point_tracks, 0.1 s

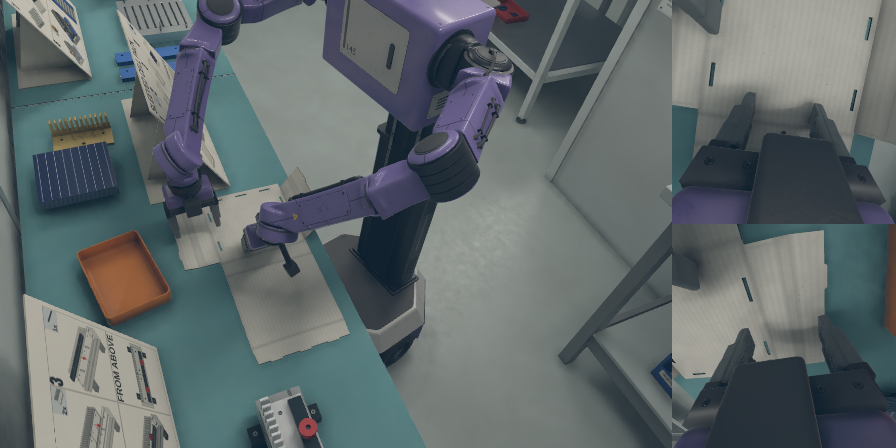R -310 1 1203, -3 63 77, -92 29 -27, 79. L -165 39 1212, -28 21 94, 91 -24 33, 66. Base. Camera 1820, 10 -65 -75
0: (185.7, 186.6, 1.111)
1: (217.4, 217.3, 1.217)
2: (173.4, 230.2, 1.190)
10: (270.4, 230.2, 1.099)
11: (279.4, 235.8, 1.226)
12: (242.5, 245.5, 1.198)
base: (0.000, 0.000, 0.000)

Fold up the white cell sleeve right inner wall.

0: (180.7, 191.5, 1.114)
1: (212.7, 221.6, 1.220)
2: (168.8, 234.6, 1.193)
10: (270.4, 232.7, 1.105)
11: (279.2, 238.1, 1.232)
12: (242.6, 247.9, 1.203)
